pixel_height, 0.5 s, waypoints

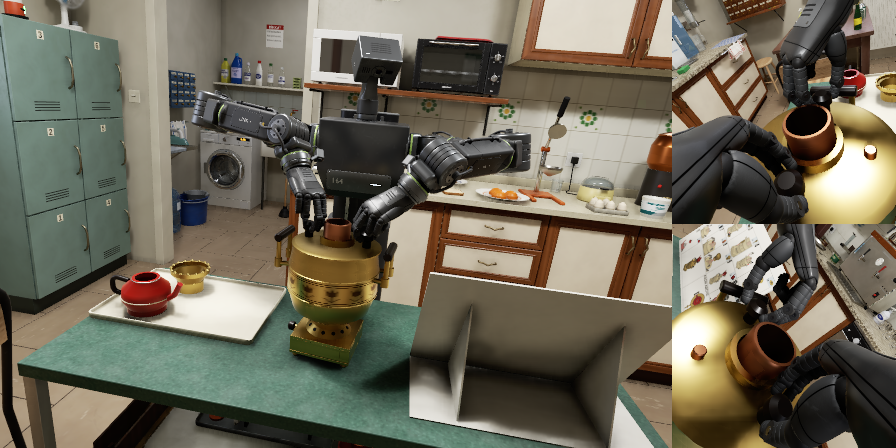R -32 252 832, 0 100 0, 55 0 -83, 23, tips 12 21 105, 20 55 105, 5 57 105, -8 34 56, -18 33 50. L 85 253 798, -17 93 33, 88 0 47, 22, tips 13 -22 105, 20 -56 105, 5 -57 106, -8 -33 55, -18 -33 50. Base. Camera 532, 2 29 96, 100 -8 0

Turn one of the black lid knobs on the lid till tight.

R310224278501593500483t501515496i499497498m499497498r500500496l501500497 L367234278500500500483t501487496i499504499m500507497r500500497l501500498 B500500500
